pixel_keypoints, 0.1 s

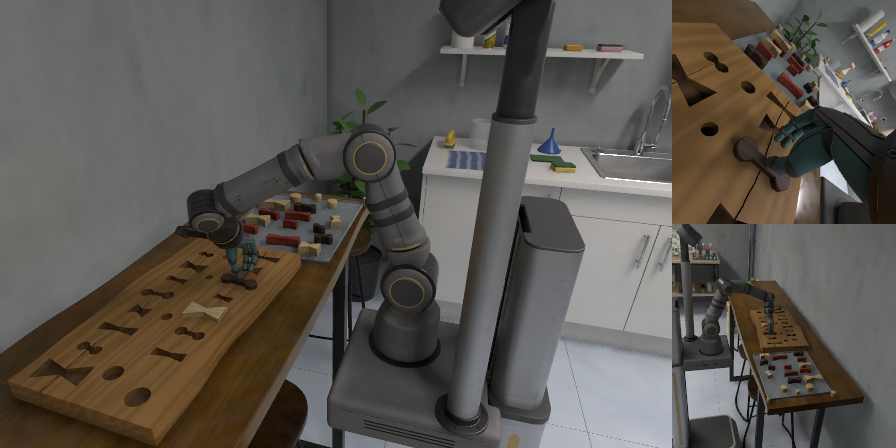R -205 102 985, -1 90 43, 42 -39 82, 22, tips 13 22 105, 20 56 105, 5 57 106. Base. Camera 580, 1 -90 -43

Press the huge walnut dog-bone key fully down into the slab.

R403497504401577502414561507t500499500i500500500m500500500 B500500500
